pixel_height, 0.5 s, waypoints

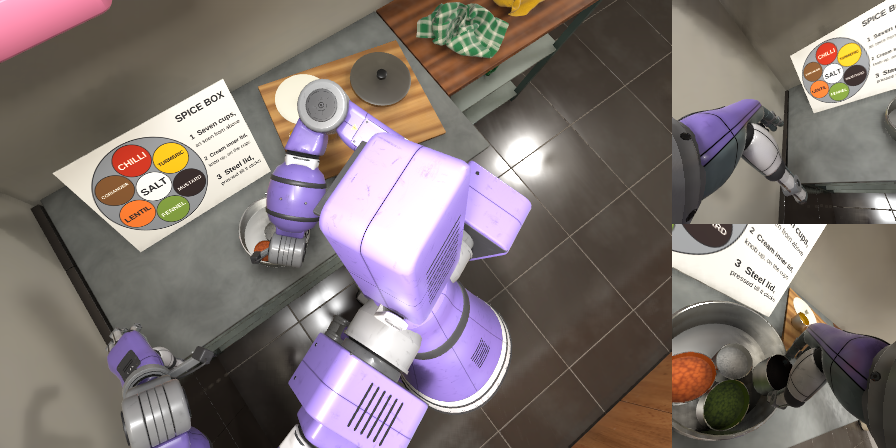R -49 970 257, 21 98 4, -16 -1 99, 34, tips 16 12 124, 15 78 125, 6 46 63, -10 43 56. L -278 735 -42, 0 100 0, 84 0 -54, 96, tips 15 12 123, 21 -106 124, 4 -106 125, -13 -107 122. Base. Camera 1060, 5 97 25, 100 -5 0

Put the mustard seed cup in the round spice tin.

R297223081500500500485t500510499i501489499m500500500r500500500
